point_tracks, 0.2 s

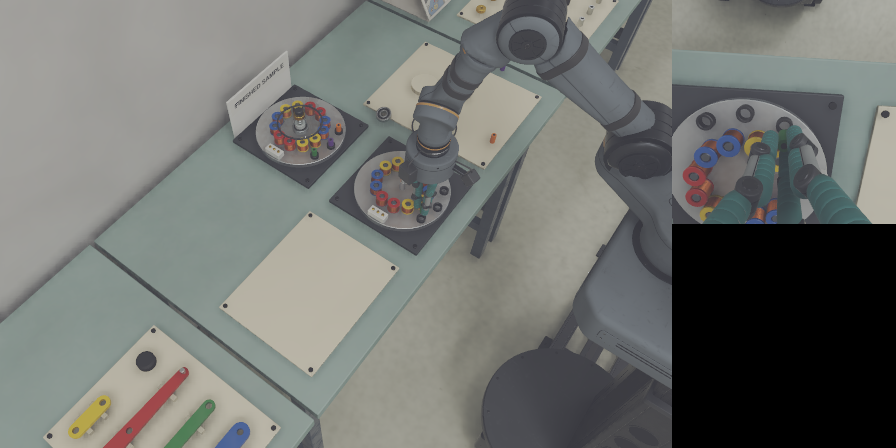R 189 -41 1341, 3 55 84, 15 82 -55, 11. Base. Camera 2035, -2 -55 -84
0: (427.8, 169.7, 1.241)
1: (420.8, 198.2, 1.349)
2: (424.1, 209.9, 1.332)
base: (0.000, 0.000, 0.000)

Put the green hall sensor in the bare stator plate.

0: (427.4, 172.2, 1.247)
1: (420.7, 201.3, 1.355)
2: (423.5, 211.1, 1.340)
